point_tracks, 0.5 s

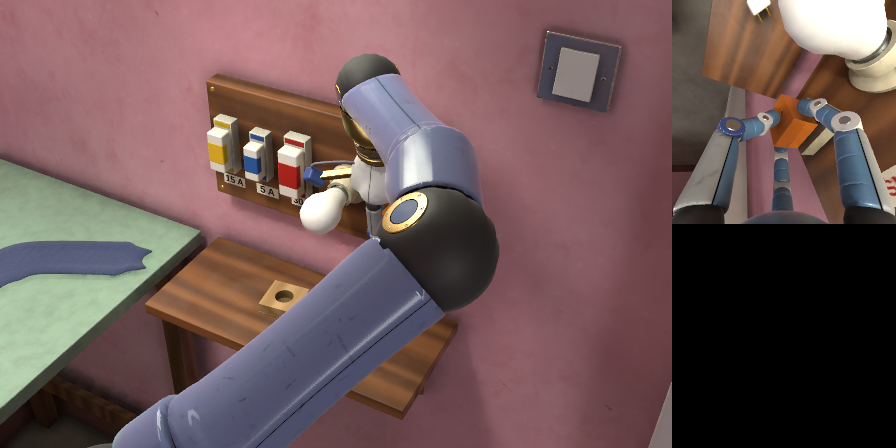R 81 1 1104, 18 61 78, 49 -74 46, 32, tips 0 -14 147, 28 10 149, -27 11 150. Camera 1672, 0 -80 -60
0: (383.5, 164.5, 1.011)
1: (386.1, 237.9, 1.092)
2: (403.8, 209.3, 1.116)
3: (0.000, -0.014, 0.147)
4: (0.028, 0.010, 0.149)
5: (-0.027, 0.011, 0.150)

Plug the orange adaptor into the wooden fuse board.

0: (388.4, 158.8, 1.021)
1: (393.0, 228.2, 1.105)
2: (406.0, 207.0, 1.123)
3: (0.000, -0.012, 0.145)
4: (0.016, 0.009, 0.147)
5: (-0.014, 0.010, 0.147)
